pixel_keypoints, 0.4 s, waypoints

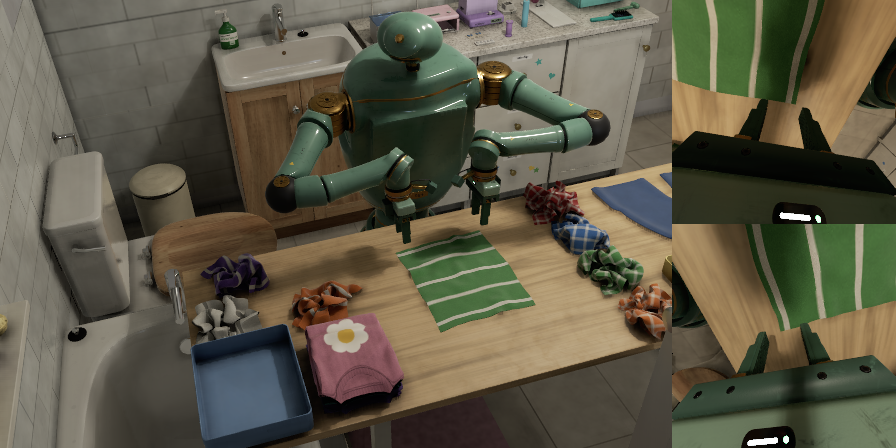R 180 25 1853, 14 81 56, 25 52 -82, 45. L 391 -23 1887, 4 84 55, -26 -52 81, 45. Base. Camera 1243, -7 -78 -62

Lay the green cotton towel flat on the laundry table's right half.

R564485516562531515570550515 L640455522634501521644520522 B500500500
